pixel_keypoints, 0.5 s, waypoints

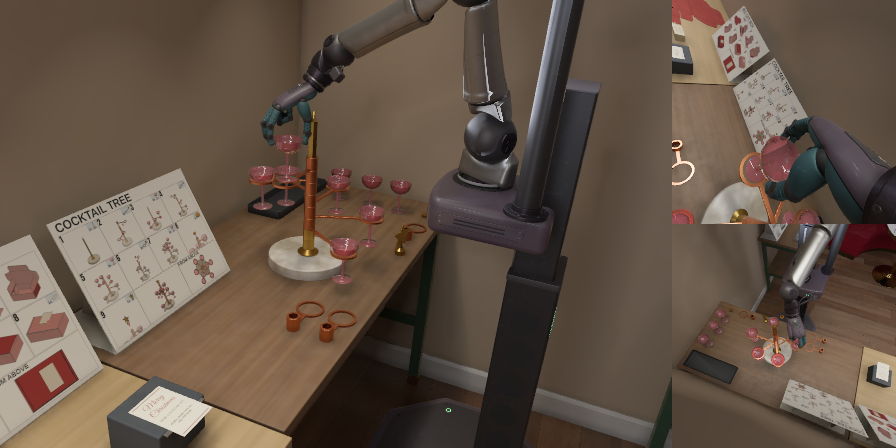R -113 -201 1395, -7 91 40, -97 3 -26, 66, tips 15 7 124, 24 88 125, 6 88 125, -10 43 56, -22 42 51. Base. Camera 775, 6 -91 -41

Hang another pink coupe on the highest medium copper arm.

R454306505466382503437381506t501512500i500496500m500493499r500499500l501500500 B500500500
